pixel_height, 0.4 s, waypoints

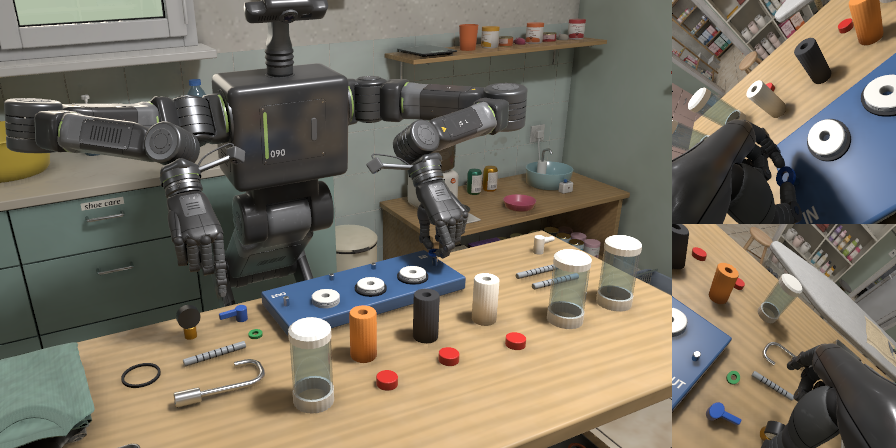R -220 465 910, 0 100 0, 44 0 -90, 70, tips 15 -11 123, 16 105 124, 6 43 79, -10 40 66, -22 40 59. L 175 523 1081, 0 100 0, -41 0 91, 9, tips 18 -29 106, 18 -63 108, 6 -43 68, -10 -41 60, -21 -40 54. Camera 576, -1 39 92, 100 3 0

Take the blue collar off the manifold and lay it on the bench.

R215273110500499500495t500503501i499497501m500500495r500500500l500500500 L438253052500500500497t499498500i501504498m500500500r500500500l501500500
